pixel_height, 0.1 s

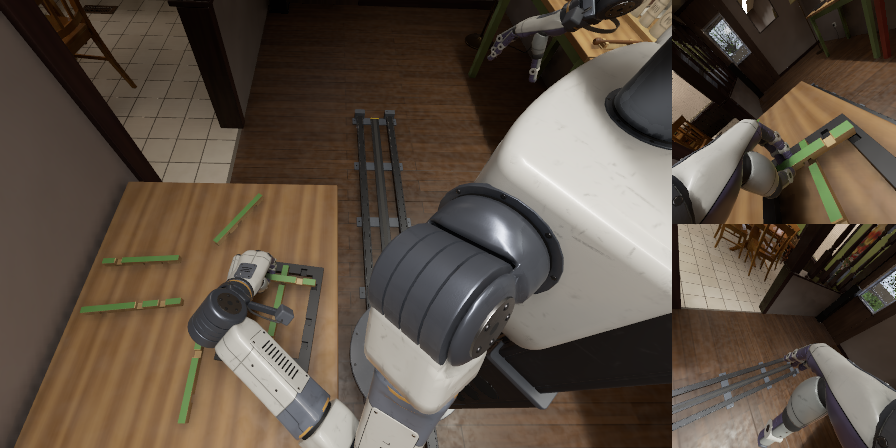R 456 454 741, 0 100 0, -64 0 77, 96, tips 15 -12 123, 21 106 124, 4 106 125, -13 107 122, -28 104 102. L -137 682 265, 5 98 19, -12 19 -97, 8, tips 15 -36 123, 23 -59 125, 6 -59 124, -10 -43 56, -22 -41 51. Base. Camera 733, 3 86 51, 100 -3 0

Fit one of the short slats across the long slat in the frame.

R512065279500500500500 L267276049500500500492t501478491i498512496m499511495r500500501l500500500 B500500500
